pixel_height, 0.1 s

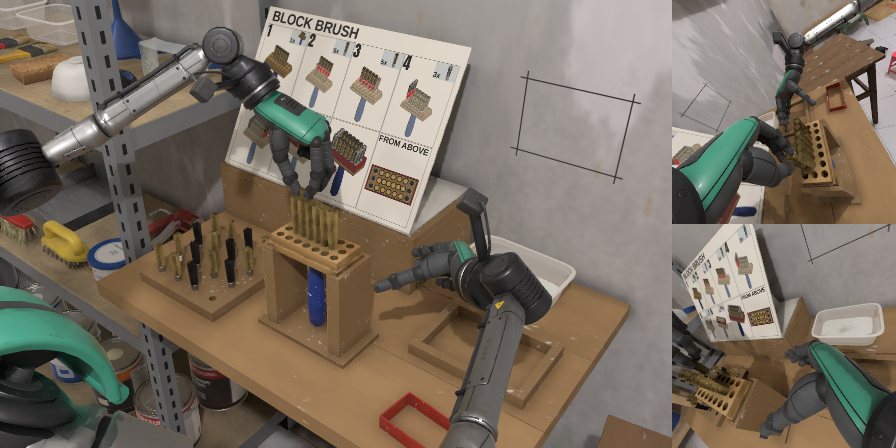R 86 545 756, -79 47 39, 52 17 84, 96, tips 15 -12 123, 21 106 124, 4 106 125, -12 107 122, -28 104 102. L -51 463 843, 5 100 -4, -94 6 32, 5, tips 15 -37 125, 24 -57 125, 6 -55 125, -10 -43 56, -22 -42 51. Base. Camera 692, -1 53 85, 100 1 0

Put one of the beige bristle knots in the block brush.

R402269146t500500500i500500500m500500500r500500500l500500500 L302189225500500500495t502489497i498507497m500504498r499500500l501501501 B500500500
